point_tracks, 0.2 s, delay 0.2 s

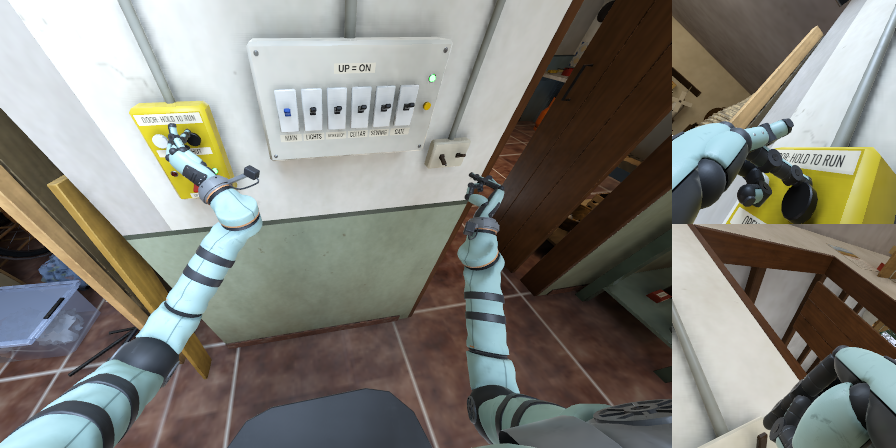R 341 -119 560, -36 -81 46, 84 -50 -22, 0, tips 18 37 67, 15 40 104, 5 37 62. L -308 -178 471, -29 -81 51, 74 15 65, 0, tips 45 -73 75, 25 -44 106, 5 -37 62. Camera 1500, 1 -72 -69
0: (505.7, 213.4, 0.504)
1: (467.5, 177.7, 0.562)
2: (475.2, 173.3, 0.558)
3: (0.018, 0.037, 0.067)
4: (0.015, 0.040, 0.104)
5: (0.005, 0.037, 0.062)
10: (185.3, 178.7, 0.409)
11: (193.8, 140.3, 0.477)
12: (182.6, 136.6, 0.464)
13: (0.045, -0.073, 0.075)
14: (0.025, -0.044, 0.106)
15: (0.005, -0.037, 0.062)

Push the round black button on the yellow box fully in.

0: (478.3, 215.7, 0.537)
1: (453.3, 180.0, 0.602)
2: (461.2, 176.6, 0.594)
3: (0.018, 0.037, 0.068)
4: (0.014, 0.040, 0.104)
10: (188.0, 178.6, 0.413)
11: (196.2, 140.9, 0.482)
12: (185.3, 137.2, 0.469)
13: (0.027, -0.039, 0.066)
14: (0.013, -0.027, 0.098)
15: (0.005, -0.036, 0.063)
